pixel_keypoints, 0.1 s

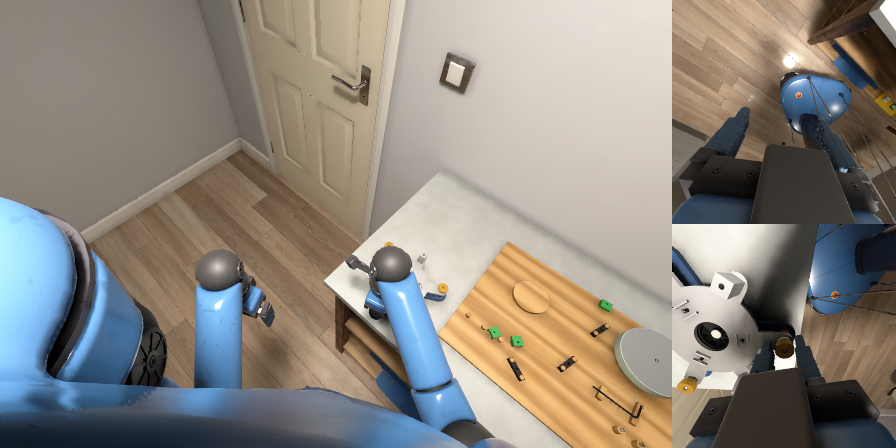R 106 204 799, 0 56 83, -48 73 -49, 32. L -201 204 737, 0 56 83, 95 26 -17, 94. Base. Camera 836, 0 -56 -83

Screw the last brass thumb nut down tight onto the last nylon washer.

R547592499540605501542635497 L399601500 B500500500
